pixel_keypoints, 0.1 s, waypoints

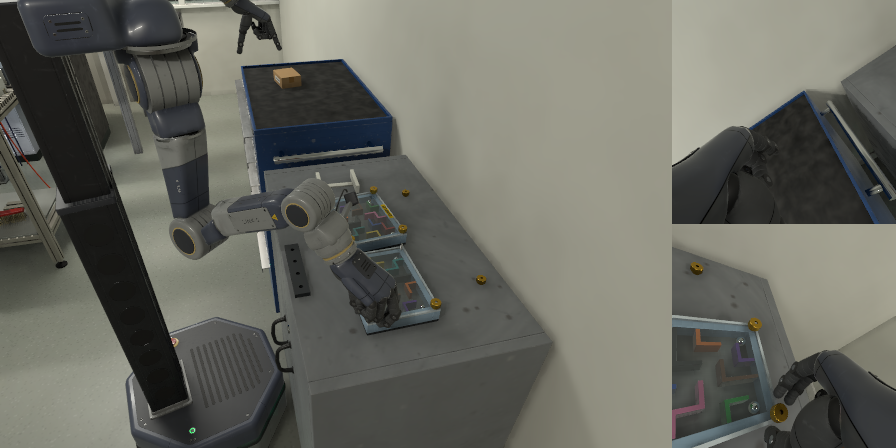R 63 159 773, -1 80 60, 88 28 -37, 30, tips 15 24 124, 24 69 125, 6 69 125, -10 41 65, -22 39 59. L -221 -511 1252, 0 80 60, -94 20 -27, 71, tips 15 12 123, 15 -104 124, 6 -44 74, -10 -41 66, -21 -39 60. Base. Camera 643, 0 -80 -60

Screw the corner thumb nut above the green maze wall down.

R537557500518632486548631513t500500500i500500500m500499500r500500500l500500500 L419169500409239501438235499t500500501i500498500m500500500r500500500l500500500 B500500500
